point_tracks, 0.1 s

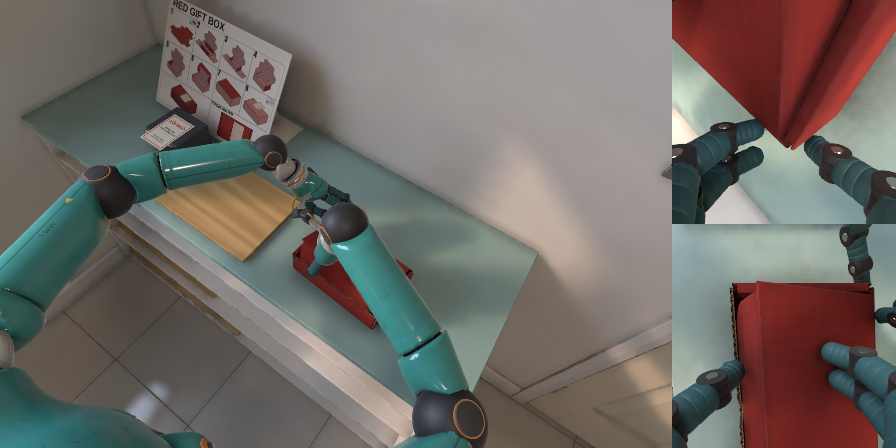R -15 64 829, -12 26 96, 63 -72 28, 60, tips 0 -38 145, 12 36 146, -12 42 147. L 5 -21 937, 59 52 62, -77 12 62, 29, tips 0 24 146, 12 -23 146, -12 -23 147. Base. Camera 1645, 7 -56 -82
0: (334.6, 241.1, 0.714)
1: (315.4, 267.8, 0.818)
2: (339.7, 239.4, 0.840)
3: (0.000, -0.038, 0.145)
4: (0.012, 0.036, 0.146)
5: (-0.012, 0.042, 0.147)
10: (304.8, 184.9, 0.862)
11: (328.9, 215.5, 0.953)
12: (345.2, 212.8, 0.922)
13: (0.000, 0.024, 0.146)
14: (0.012, -0.023, 0.146)
15: (-0.012, -0.023, 0.147)
base: (0.000, 0.000, 0.000)

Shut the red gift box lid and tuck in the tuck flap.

0: (330.5, 243.4, 0.718)
1: (309.7, 276.1, 0.817)
2: (340.1, 241.0, 0.847)
3: (0.000, -0.050, 0.145)
4: (0.012, 0.049, 0.146)
5: (-0.012, 0.049, 0.146)
10: (304.8, 184.9, 0.863)
11: (328.8, 215.5, 0.953)
12: (345.2, 212.7, 0.922)
14: (0.012, -0.022, 0.146)
15: (-0.012, -0.023, 0.146)
